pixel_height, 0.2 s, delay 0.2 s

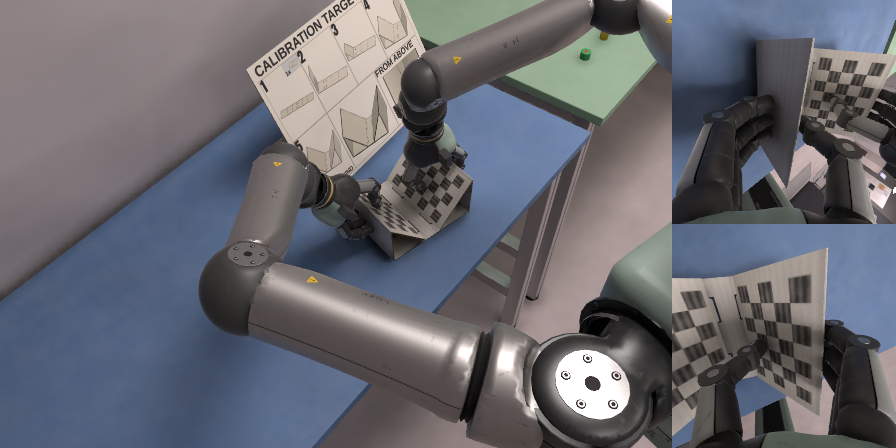R 126 954 880, 13 97 21, 81 -23 54, 46, tips 0 -28 144, 23 36 148, 0 36 148, -23 35 148. L 2 955 794, 50 79 35, 65 -61 46, 24, tips 0 22 145, 23 -20 147, 0 -20 147, -23 -20 146. Base. Camera 1020, -4 78 63, 100 6 0

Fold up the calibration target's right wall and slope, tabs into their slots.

R432170073498500503522t500485501i500509499m500509499r500509498 L368212061500500499485t500475488i500510497m500512496r500513497
